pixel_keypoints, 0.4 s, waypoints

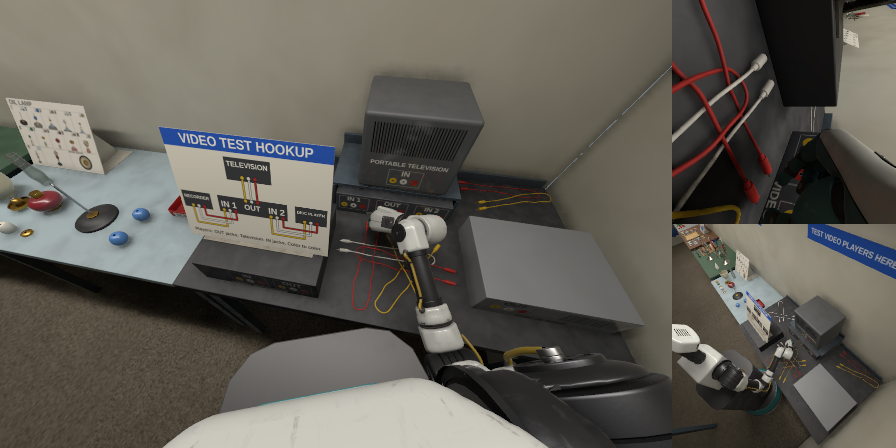R 152 -2 770, 15 -7 99, -98 -17 13, 14, tips 15 26 124, 15 67 126, 6 44 75, -10 40 66, -22 39 59. Base. Head -9 52. Camera 661, 0 -60 -80

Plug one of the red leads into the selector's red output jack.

R543509540545504535538502533t500501500i500499500m500500499r500500500l500500501
